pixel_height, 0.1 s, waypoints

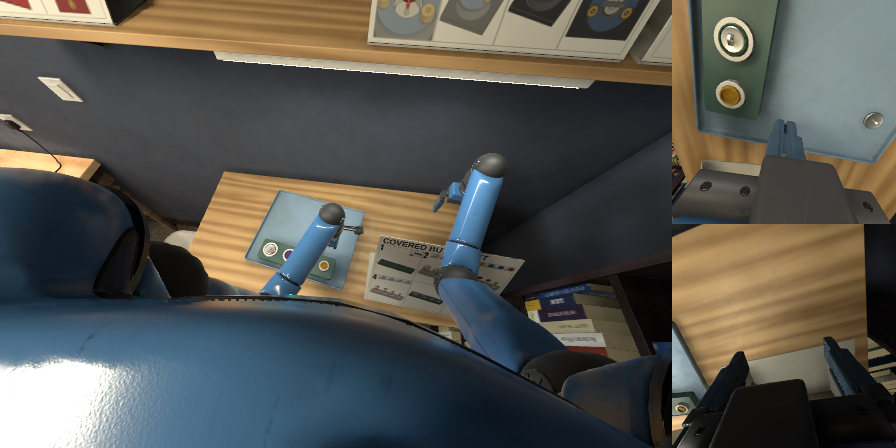R 403 680 396, 0 100 0, 97 0 -25, 94. L -11 798 321, 0 100 1, 25 -1 97, 2. Base. Camera 892, 0 89 45, 100 0 0

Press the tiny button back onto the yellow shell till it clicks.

R450210211 L323260079500501500498 B500500500
